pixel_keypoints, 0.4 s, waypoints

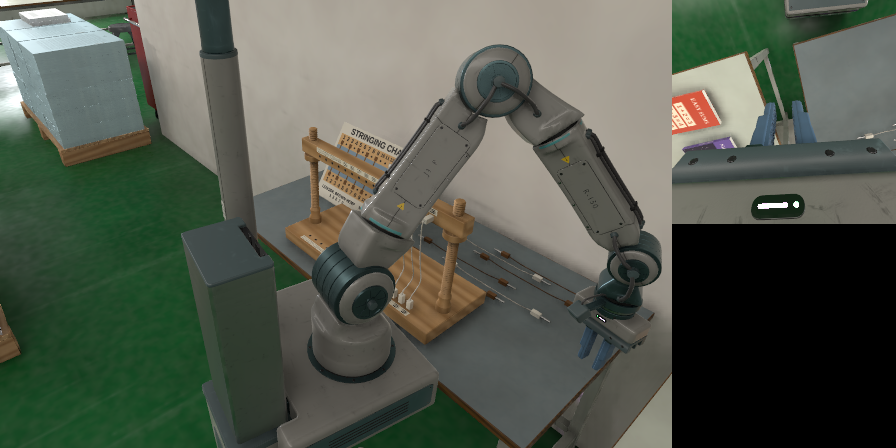R 460 239 878, -1 84 55, -49 -48 73, 19. Base. Camera 977, 0 -83 -55

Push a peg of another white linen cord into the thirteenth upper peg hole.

R774623499762707499744686499 B520502614
